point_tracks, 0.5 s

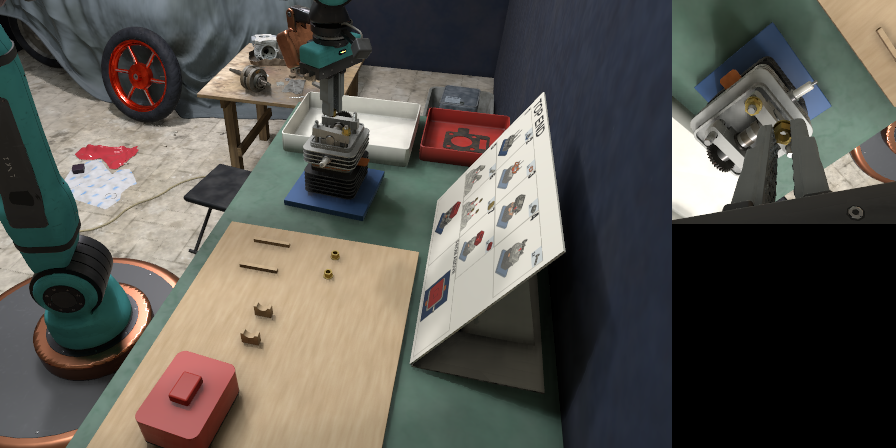R -7 -213 954, 0 78 63, -67 46 -57, 12. Camera 1442, 0 -77 -63
0: (330.7, 39.4, 0.879)
1: (337.2, 102.5, 0.964)
2: (325.1, 108.5, 0.945)

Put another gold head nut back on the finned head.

0: (324.6, 31.7, 0.957)
1: (325.5, 90.2, 1.043)
2: (325.1, 96.2, 1.022)
